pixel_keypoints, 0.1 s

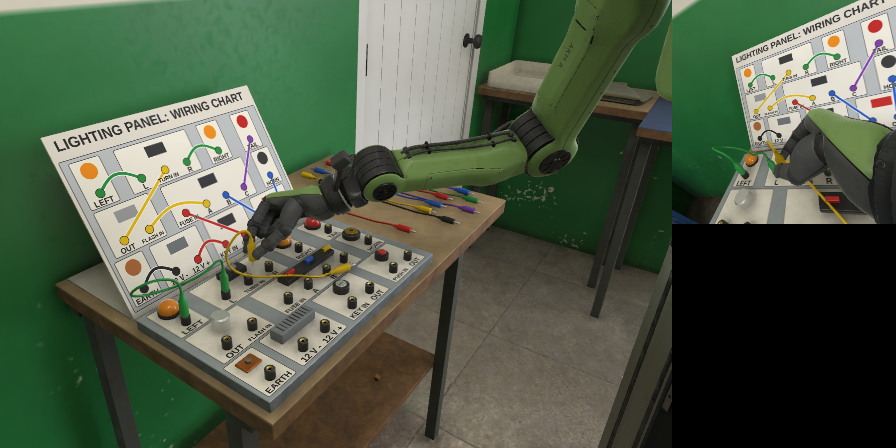R -126 38 808, -55 80 -23, -72 -32 62, 0, tips 15 37 124, 16 58 125, 7 45 63, -11 43 56. Camera 1332, 1 -88 -47

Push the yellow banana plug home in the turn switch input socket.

R464455499425550499417545495t502516495i503484494m500500500r500500500
